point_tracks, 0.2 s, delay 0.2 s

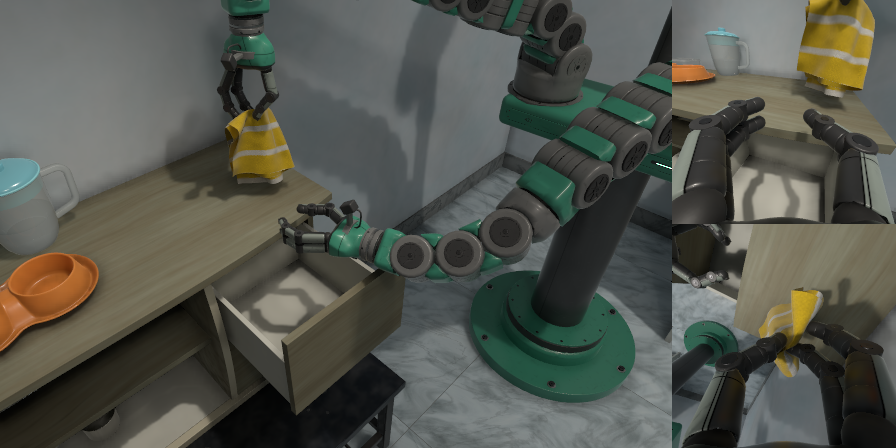R -156 -213 923, -2 81 58, -96 -18 22, 8, tips 0 -5 144, 12 32 146, -12 8 147. L -76 -10 906, -88 -29 39, 48 -56 67, 42, tips 0 30 146, 12 -29 147, -12 -29 146. Camera 1407, -2 -77 -64
0: (247.7, 47.0, 0.853)
1: (260.0, 112.4, 0.920)
2: (246.4, 110.6, 0.926)
3: (0.000, -0.005, 0.144)
4: (0.012, 0.032, 0.146)
5: (-0.012, 0.008, 0.147)
10: (351.4, 237.3, 0.860)
11: (303.2, 208.9, 0.927)
12: (285.3, 227.3, 0.885)
13: (0.000, 0.030, 0.146)
14: (0.012, -0.029, 0.147)
15: (-0.012, -0.029, 0.146)

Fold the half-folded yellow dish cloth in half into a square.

0: (247.7, 47.0, 0.853)
1: (258.0, 112.2, 0.920)
2: (248.4, 110.8, 0.925)
3: (0.000, 0.003, 0.140)
5: (-0.012, -0.005, 0.143)
